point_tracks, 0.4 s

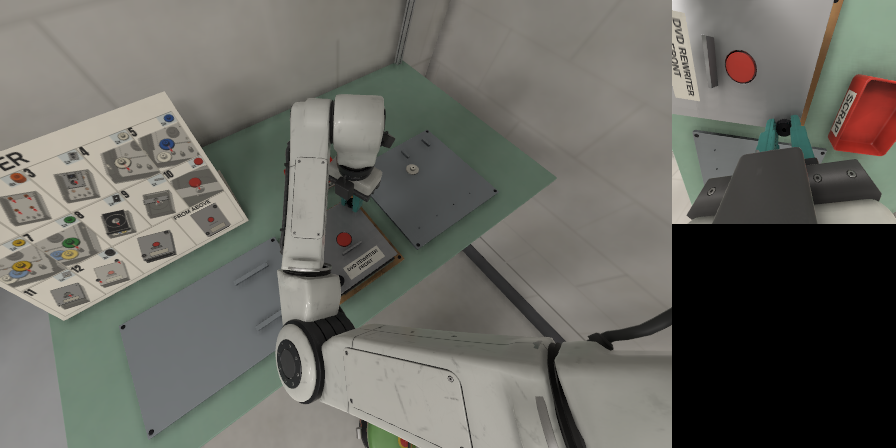R 37 -51 562, 1 44 90, -82 -51 26, 21. Base. Head -34 64. Camera 539, 0 -44 -90
0: (354.0, 167.5, 0.455)
1: (358.3, 205.2, 0.557)
2: (343.6, 196.7, 0.568)
base: (0.000, 0.000, 0.000)
head: (-0.602, 1.119)

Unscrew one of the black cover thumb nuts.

0: (354.0, 167.7, 0.455)
1: (360.4, 206.5, 0.556)
2: (341.4, 195.5, 0.569)
